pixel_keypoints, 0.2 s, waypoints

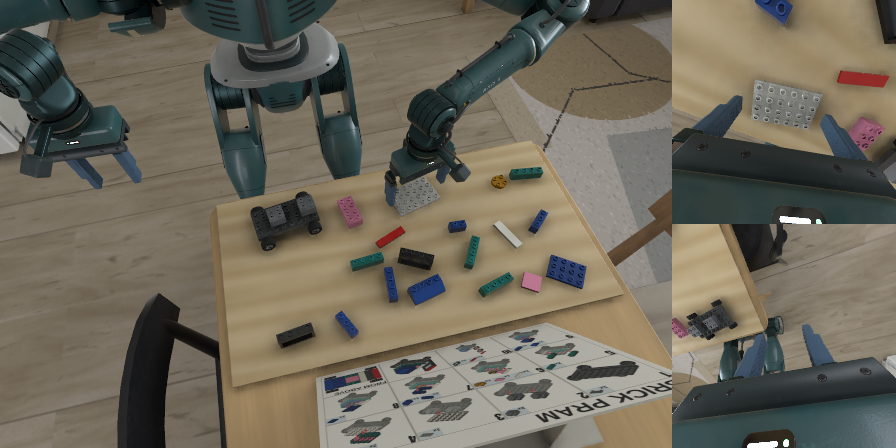R -345 -74 653, 4 51 86, -99 16 -4, 50. L 164 -74 856, 4 51 86, -90 40 -19, 110. Base. Camera 752, -4 -50 -86

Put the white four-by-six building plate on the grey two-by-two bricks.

L584390508550466507603429508 B500500500
